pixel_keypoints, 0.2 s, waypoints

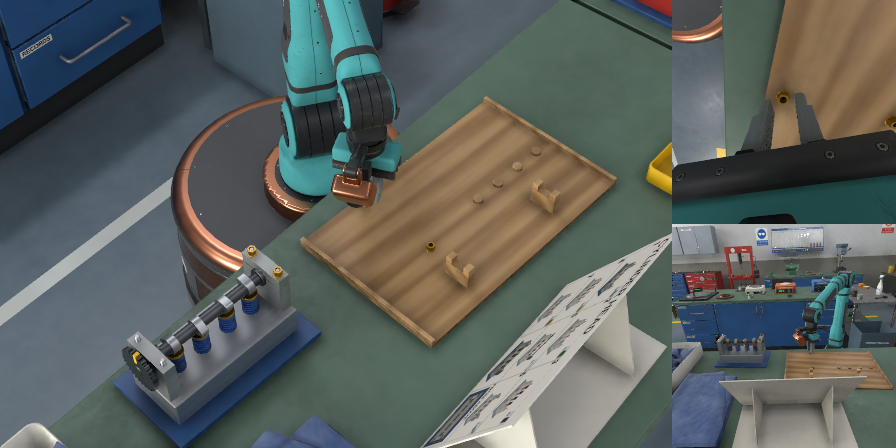R 55 -55 1994, 2 64 77, 95 21 -21, 25. Camera 1533, -2 -64 -77

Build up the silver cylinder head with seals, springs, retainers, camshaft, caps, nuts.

R530391506518456505542464506
